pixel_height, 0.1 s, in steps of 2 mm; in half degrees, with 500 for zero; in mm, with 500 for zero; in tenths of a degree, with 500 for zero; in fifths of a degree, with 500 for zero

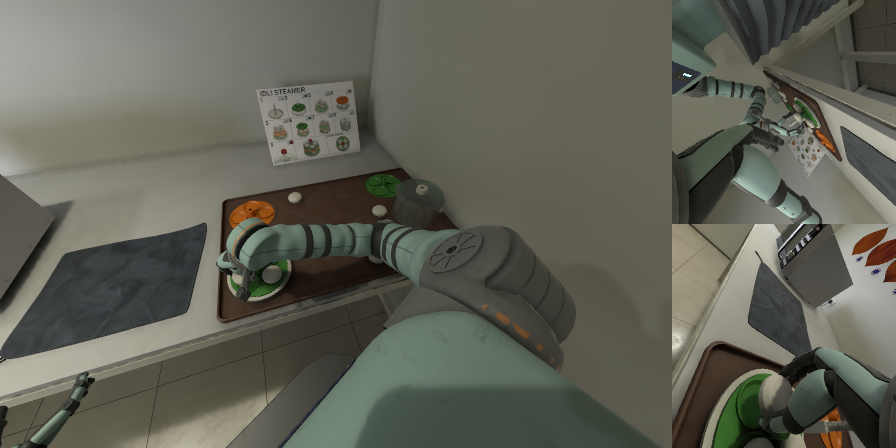R -227 487 284, 4 99 14, -95 -1 31, 44, tips 13 10 105, 18 67 105, 3 66 105. L -420 409 36, -34 21 91, -94 0 -35, 81, tips 13 10 103, 18 -89 104, 3 -90 105. Base. Head -44 47. Camera 1550, 0 73 68, 100 -1 0

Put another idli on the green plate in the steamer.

R243275527500500500485t501512498i499492499m500496499 L042398570t500500500i500500500m500500500 B500500500
